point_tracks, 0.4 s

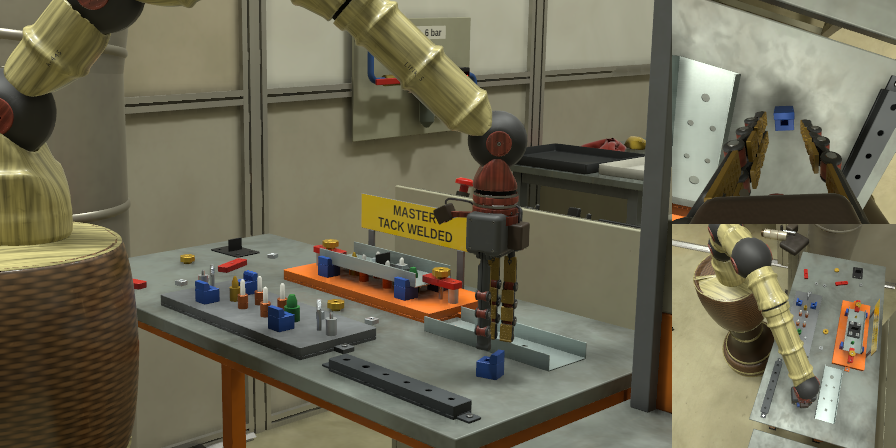R 225 155 1548, 0 98 20, -51 17 -84, 42. Base. Camera 530, 0 -98 -20
0: (493.0, 249.1, 1.524)
1: (498.8, 324.6, 1.574)
2: (482.0, 335.5, 1.522)
base: (0.000, 0.000, 0.000)

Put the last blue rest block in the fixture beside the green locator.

0: (492.4, 252.9, 1.525)
1: (498.2, 328.2, 1.575)
2: (481.2, 339.2, 1.524)
